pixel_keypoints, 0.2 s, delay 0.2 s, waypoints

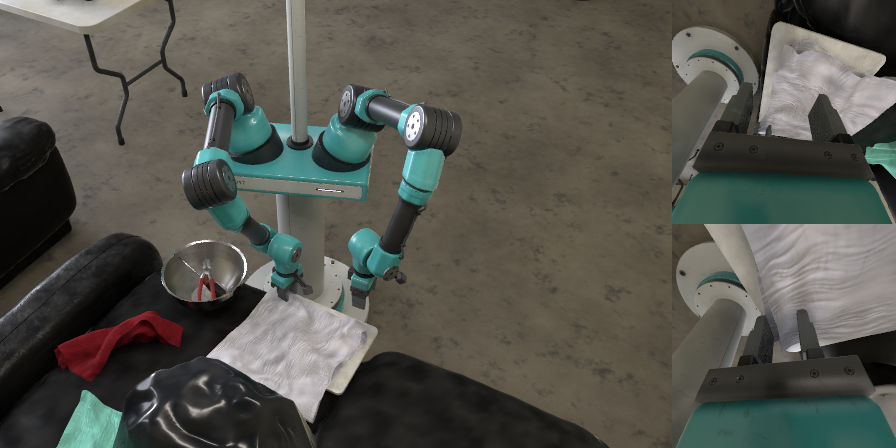R -154 217 1993, -3 74 67, -60 52 -60, 32. L 80 202 1798, -2 74 68, -40 61 -68, 70. Camera 2057, 1 -73 -69

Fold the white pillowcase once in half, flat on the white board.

R449563500454597498447607502 L529560500521620500533587500
